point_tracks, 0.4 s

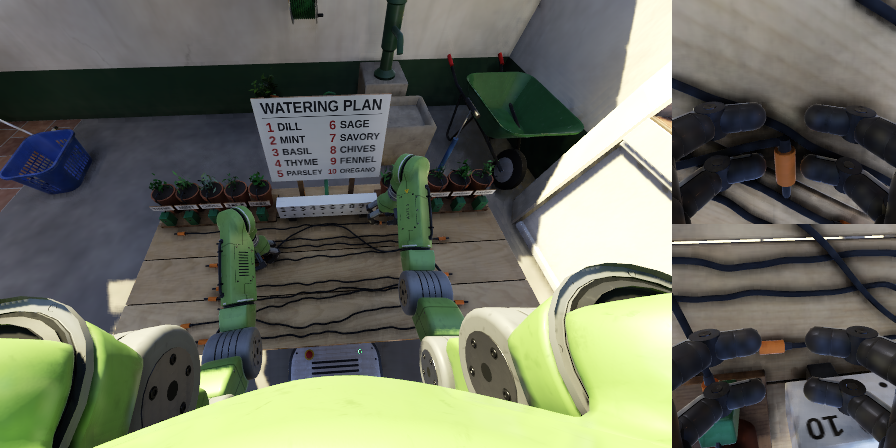R 163 -14 805, -14 50 85, -99 -2 -15, 25, tips 18 -20 130, 18 20 130, -18 20 130, -18 -20 131. L -257 135 800, 2 55 84, -84 47 -29, 22, tips 18 19 131, 18 -19 130, -18 -19 130, -18 19 130. Base. Camera 752, 0 -53 -85
0: (392.3, 199.2, 0.703)
1: (386.3, 219.1, 0.809)
2: (374.4, 218.8, 0.802)
3: (0.018, -0.020, 0.130)
4: (0.018, 0.020, 0.130)
5: (-0.018, 0.020, 0.130)
6: (-0.018, -0.020, 0.131)
10: (251.8, 245.0, 0.700)
11: (257.5, 263.8, 0.794)
12: (268.3, 257.7, 0.806)
13: (0.018, 0.019, 0.131)
14: (0.018, -0.019, 0.130)
15: (-0.018, -0.019, 0.130)
16: (-0.018, 0.019, 0.130)
base: (0.000, 0.000, 0.000)

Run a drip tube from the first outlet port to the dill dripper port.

0: (392.3, 199.2, 0.703)
1: (386.4, 219.1, 0.809)
2: (374.3, 218.8, 0.802)
3: (0.018, -0.021, 0.130)
4: (0.018, 0.021, 0.130)
5: (-0.018, 0.020, 0.131)
6: (-0.018, -0.021, 0.131)
10: (252.1, 245.1, 0.700)
11: (257.5, 263.9, 0.794)
12: (268.6, 257.7, 0.807)
13: (0.018, 0.017, 0.131)
14: (0.018, -0.020, 0.133)
15: (-0.018, -0.019, 0.131)
16: (-0.018, 0.018, 0.131)
